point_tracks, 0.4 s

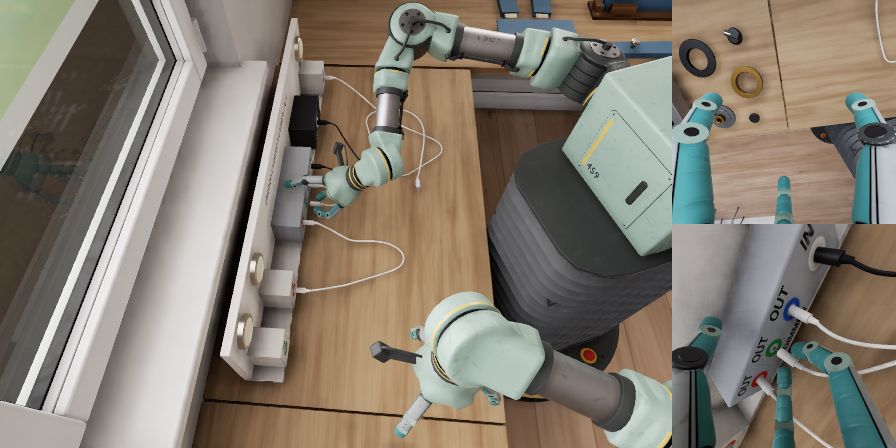R -47 -57 1103, -60 28 75, 77 46 45, 66, tips 0 -83 146, 17 8 149, -18 11 147. L 149 239 666, 4 51 86, -29 -82 50, 142, tips 0 82 147, 71 -41 147, -71 -41 147. Base. Camera 1690, -4 -51 -86
0: (346.3, 182.7, 1.014)
1: (301.8, 191.2, 1.084)
2: (329.3, 207.9, 1.122)
3: (0.000, -0.083, 0.146)
4: (0.017, 0.008, 0.149)
5: (-0.018, 0.011, 0.147)
10: (450.3, 365.0, 0.563)
11: (415.3, 333.0, 0.706)
12: (459.4, 442.6, 0.625)
13: (0.000, 0.082, 0.147)
14: (0.071, -0.041, 0.147)
15: (-0.071, -0.041, 0.147)
base: (0.000, 0.000, 0.000)

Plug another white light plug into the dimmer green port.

0: (347.3, 182.6, 1.015)
1: (302.3, 191.1, 1.084)
2: (329.9, 207.9, 1.123)
4: (0.018, 0.010, 0.147)
5: (-0.018, 0.010, 0.146)
10: (450.5, 365.1, 0.562)
11: (415.4, 333.1, 0.706)
12: (459.6, 442.6, 0.625)
